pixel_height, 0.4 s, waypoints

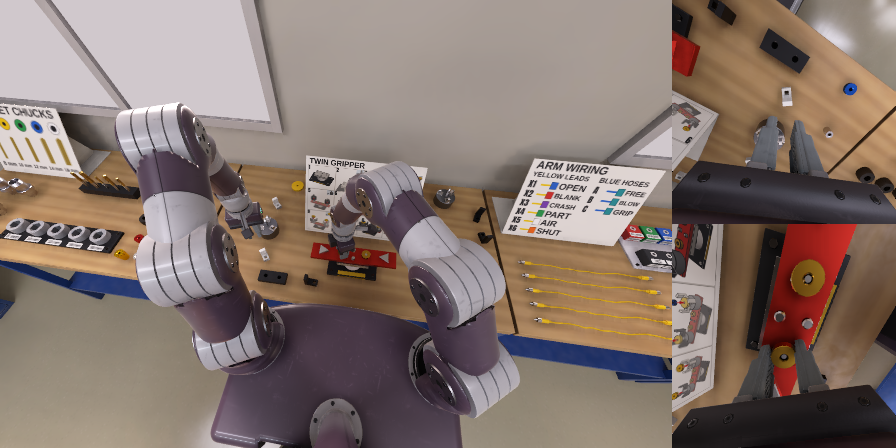R 22 770 383, 0 100 0, 30 0 -95, 29. L -262 677 401, 0 100 0, -98 0 -22, 19. Base. Head 8 57. Camera 859, 0 84 54, 100 0 0

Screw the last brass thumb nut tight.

R341250088500601500471 L253232182500500500500 B500500500
